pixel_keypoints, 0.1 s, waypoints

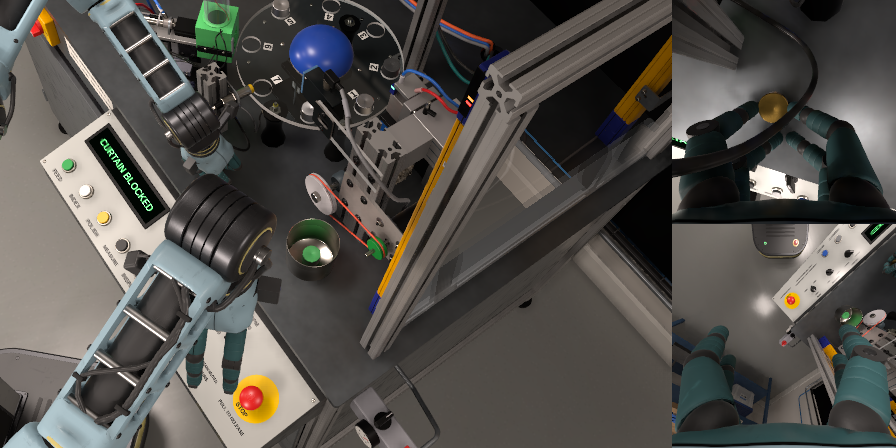R -117 103 774, -12 45 88, 14 -87 46, 112, tips 19 -66 131, 19 66 131, -19 66 131, -19 -66 131. L -217 -99 1313, 1 26 96, 84 53 -15, 28, tips 19 11 130, 19 -33 131, -19 -9 128, -19 10 128. Camera 1166, 12 -45 -89

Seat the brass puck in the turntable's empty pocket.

R388576500376731500402558500 L368379501390426501370408500t500499500i500500500m500495501r500505501
